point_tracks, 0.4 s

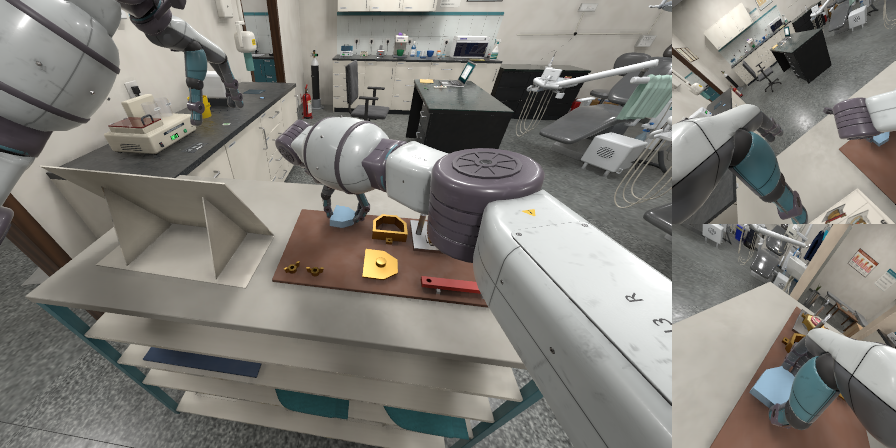R 23 -32 776, 0 78 63, 99 7 -8, 61, tips 22 17 153, 29 99 154, 5 96 154. L -268 -263 581, 0 78 63, -29 60 -75, 119, tips 21 14 152, 30 -130 154, 6 -130 154. Camera 508, 0 -78 -63
0: (343.6, 177.1, 0.700)
1: (329.5, 211.5, 0.779)
2: (356.0, 213.2, 0.772)
3: (0.022, 0.017, 0.153)
4: (0.029, 0.099, 0.154)
5: (0.005, 0.096, 0.154)
10: (199.1, 42.3, 0.505)
11: (195.5, 115.9, 0.529)
12: (234.6, 99.6, 0.633)
13: (0.021, 0.014, 0.152)
14: (0.030, -0.130, 0.154)
15: (0.006, -0.130, 0.154)

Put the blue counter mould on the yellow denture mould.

0: (363.7, 161.8, 0.686)
1: (350.1, 200.5, 0.757)
2: (371.7, 198.3, 0.766)
3: (0.025, 0.055, 0.144)
4: (0.029, 0.074, 0.150)
5: (0.006, 0.081, 0.151)
10: (199.1, 42.3, 0.505)
11: (195.4, 115.9, 0.529)
12: (234.5, 99.6, 0.632)
